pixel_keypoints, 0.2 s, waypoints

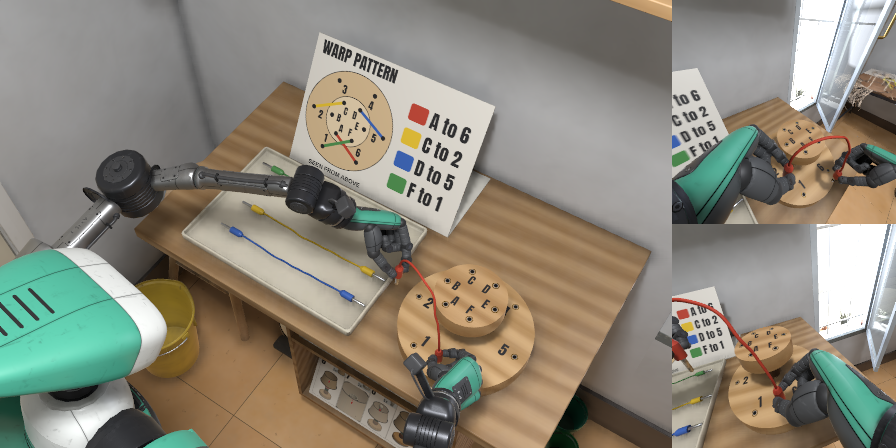R 182 232 1352, -24 -15 96, 92 -35 18, 2, tips 15 35 124, 16 59 125, 7 45 63, -10 43 56, -22 42 51. L 108 77 1351, 33 90 30, -85 42 -32, 2, tips 15 -34 124, 16 -58 125, 7 -45 63, -10 -43 56, -22 -42 51. Base. Camera 1356, -5 -59 -80

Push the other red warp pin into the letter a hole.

R638742502607705502615700501t501512496i502488496m500500500r500500500l500500500 L554478496573573495581567494t502482493i503519492r500500500l500500500 B500500500
